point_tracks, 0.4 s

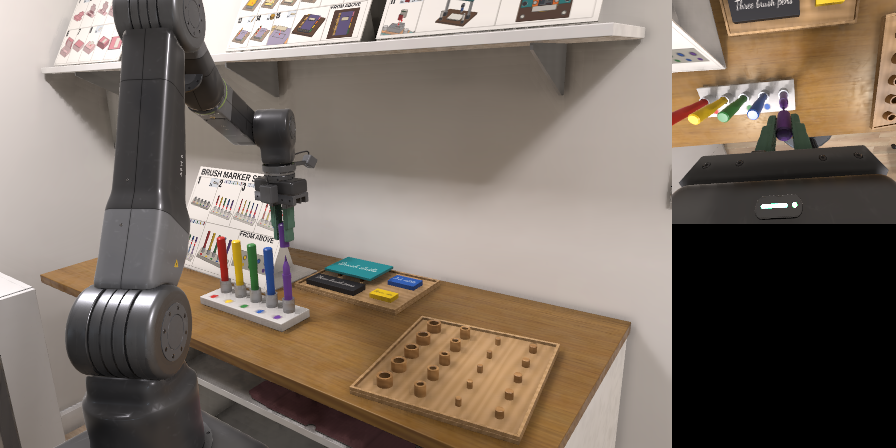R -110 22 1165, 4 96 27, 78 13 -61, 20. Base. Camera 529, -4 -96 -27
0: (278.9, 177.7, 1.134)
1: (276.1, 232.3, 1.178)
2: (289.7, 235.0, 1.153)
base: (0.000, 0.000, 0.000)

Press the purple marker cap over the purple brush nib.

0: (278.5, 182.2, 1.138)
1: (279.0, 237.0, 1.176)
2: (285.8, 238.5, 1.164)
